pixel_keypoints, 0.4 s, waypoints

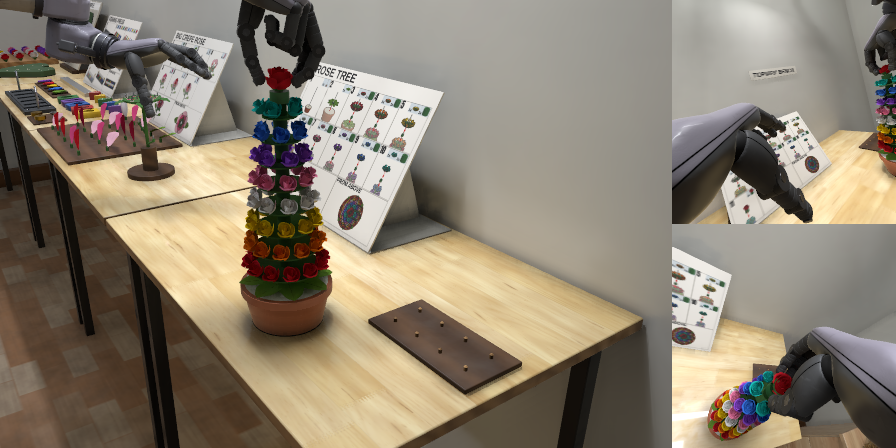R -68 -183 752, -1 92 39, 100 -2 6, 30, tips 15 22 124, 22 65 125, 5 67 126, -12 42 58, -28 39 52. L -284 -234 1090, 59 81 0, -81 58 7, 96, tips 15 12 123, 26 -105 124, 5 -106 125, -16 -106 122, -40 -102 103. Base. Camera 468, 0 -92 -39

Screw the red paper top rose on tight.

R442127499432274507458275489t501506499i500496499m500497499r500500500l500500500 L300219500t500500500i500500500m500500500
